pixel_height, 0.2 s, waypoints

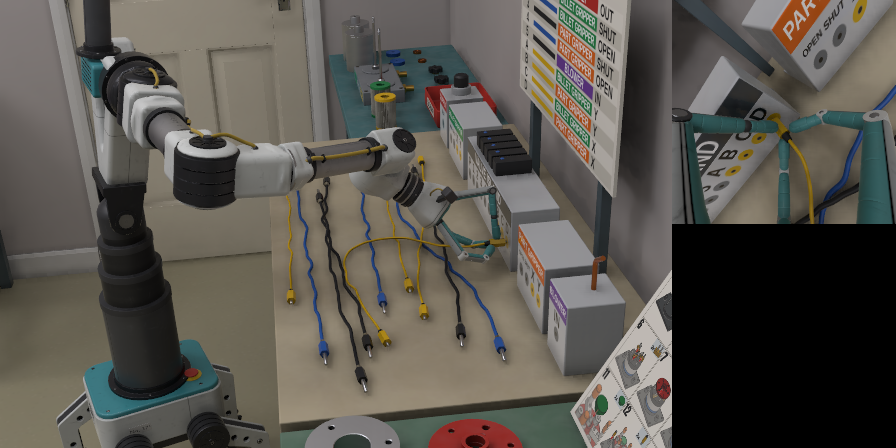R 258 843 1534, 79 61 -4, -60 78 -19, 17, tips 0 -15 166, 12 7 166, -13 8 166. Base. Camera 877, -3 45 89, 100 6 0

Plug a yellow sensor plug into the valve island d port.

R502250035499499499483t500510495i489494494m512493493 B500501500
